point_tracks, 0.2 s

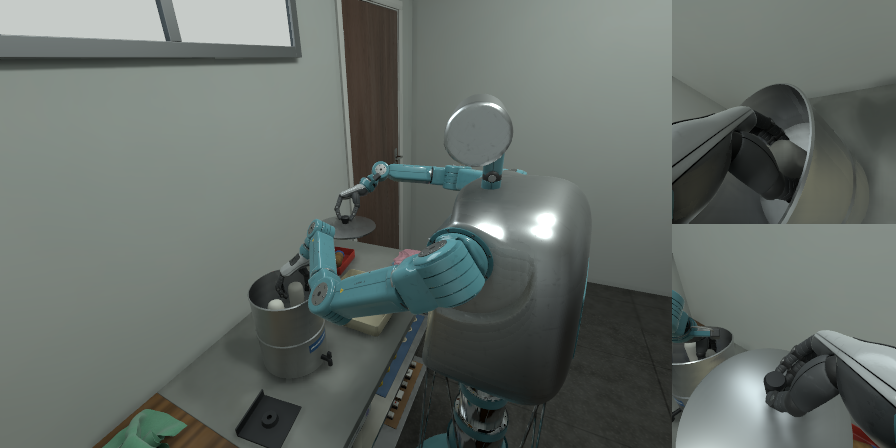R 37 -26 1227, -15 97 -17, -97 -11 23, 22, tips 15 27 124, 21 67 125, 4 60 125. L -132 218 1069, 9 91 41, 95 -20 23, 56, tips 15 -11 125, 21 -82 126, 5 -81 125. Base. Camera 851, -9 -91 -41
0: (349.3, 185.8, 1.247)
1: (350.1, 216.8, 1.222)
2: (339.4, 215.6, 1.232)
3: (0.015, 0.027, 0.124)
4: (0.021, 0.067, 0.125)
5: (0.004, 0.060, 0.125)
10: (289.2, 257.8, 1.020)
11: (305.9, 286.5, 1.078)
12: (283.2, 292.3, 1.061)
13: (0.015, -0.011, 0.125)
14: (0.021, -0.082, 0.126)
15: (0.005, -0.081, 0.125)
base: (0.000, 0.000, 0.000)

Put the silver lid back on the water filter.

0: (349.3, 185.5, 1.247)
1: (348.2, 216.3, 1.223)
2: (341.2, 215.6, 1.229)
3: (0.017, 0.037, 0.122)
4: (0.021, 0.062, 0.124)
5: (0.004, 0.057, 0.124)
10: (289.6, 257.8, 1.020)
11: (304.1, 285.7, 1.084)
12: (285.3, 293.5, 1.053)
13: (0.015, -0.015, 0.125)
14: (0.021, -0.077, 0.126)
15: (0.005, -0.076, 0.125)
